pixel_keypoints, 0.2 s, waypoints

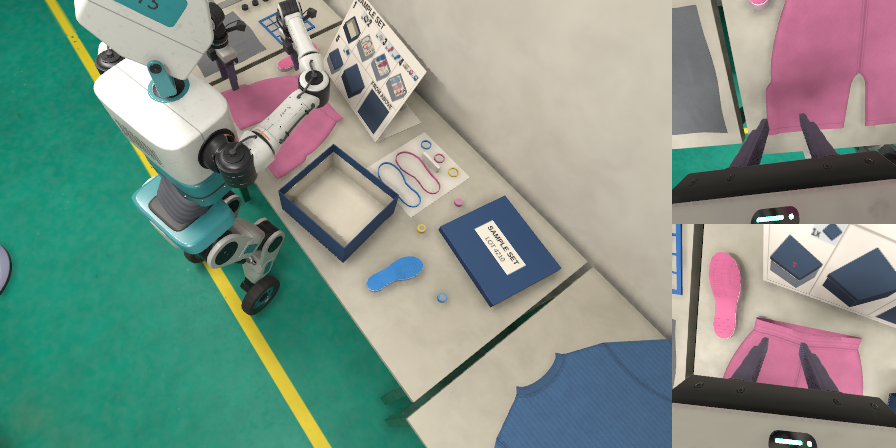R -118 -543 1507, 8 37 92, 62 71 -34, 57. L -375 -506 1492, -1 44 90, 62 71 -34, 57. Base. Camera 1214, 1 -43 -90

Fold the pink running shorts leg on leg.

R458234515459263513469280516 L384249509397297510387280507 B500500500
